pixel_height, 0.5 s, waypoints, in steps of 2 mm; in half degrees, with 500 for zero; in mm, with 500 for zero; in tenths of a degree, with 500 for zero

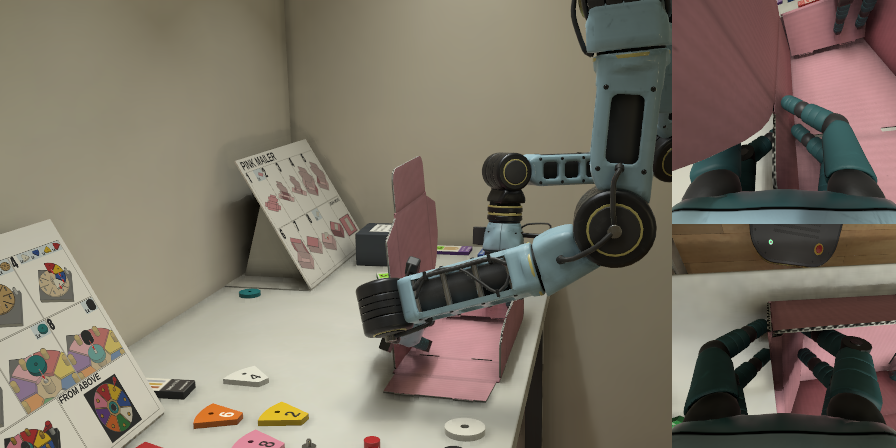R 272 425 1397, -6 99 -11, -33 -12 -93, 30, tips 19 -23 130, 19 23 130, -19 24 130, -19 -22 130. L 91 418 1241, 19 42 89, 91 27 -32, 2, tips 19 5 129, 19 -14 131, -19 -3 129, -19 16 130. Base. Camera 1263, -1 20 98, 100 4 0

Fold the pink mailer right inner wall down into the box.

R502296419510500508475t500510498i500484497m500485497r500515497 L399321436499501501527t500518502i500492500m500480501r500507501 B500500500
